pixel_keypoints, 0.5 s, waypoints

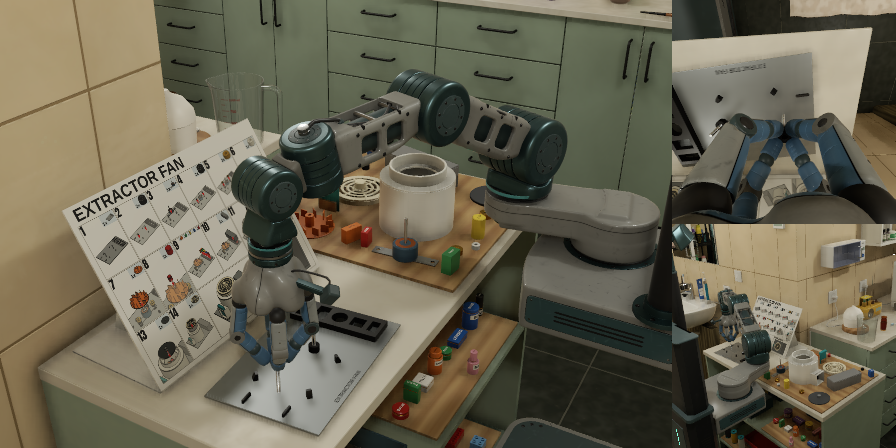R -85 183 1177, 1 88 48, -98 10 -16, 12, tips 0 -14 157, 15 0 157, 0 17 157, -16 0 157. Base. Camera 797, -1 -88 -47

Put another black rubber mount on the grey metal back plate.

R438590505448695504434697505t500509495i485500492m500486493r515500492
